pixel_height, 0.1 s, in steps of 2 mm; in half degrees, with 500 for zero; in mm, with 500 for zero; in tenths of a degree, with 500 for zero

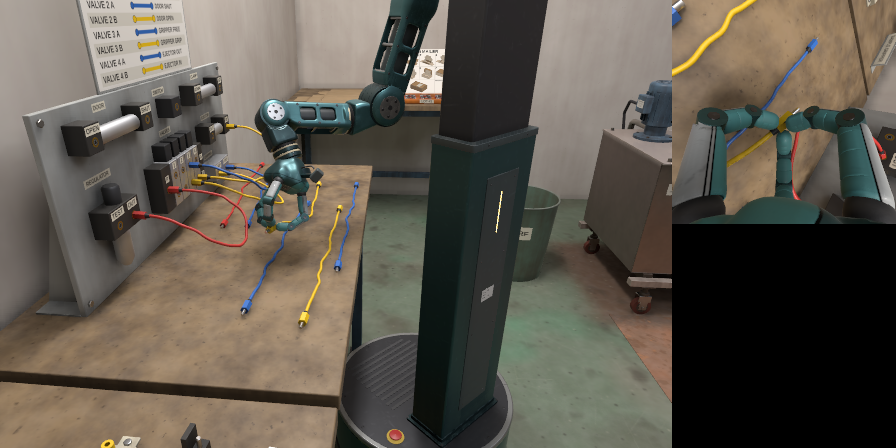R -142 409 875, -28 76 -58, -91 -41 -10, 12, tips 0 -16 136, 10 6 134, -14 8 136. Base. Camera 1290, -1 42 91, 100 2 0

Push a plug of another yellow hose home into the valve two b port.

R261218447503517504488t500503498i500500500m504498498
